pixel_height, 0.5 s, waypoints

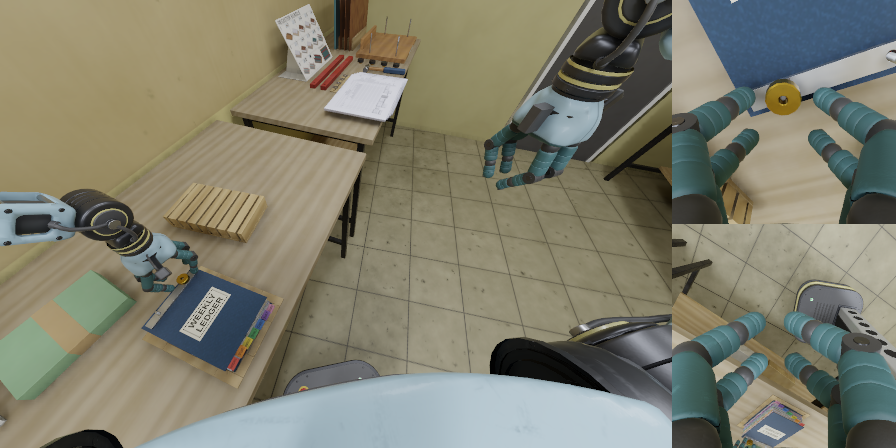R 290 255 288, 0 100 0, 34 0 -94, 12, tips 18 -21 131, 19 8 131, -19 8 131, -19 -21 131. L -374 494 220, 0 100 0, -65 0 -76, 41, tips 19 29 131, 19 -29 131, -19 -28 131, -19 28 131. Base. Camera 570, 0 80 59, 100 0 0

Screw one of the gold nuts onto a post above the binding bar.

R508175315500500500501i500500500m500500500r500500500 L176272077500500500479t500488500i500509501m500500500r500500500 B500500500
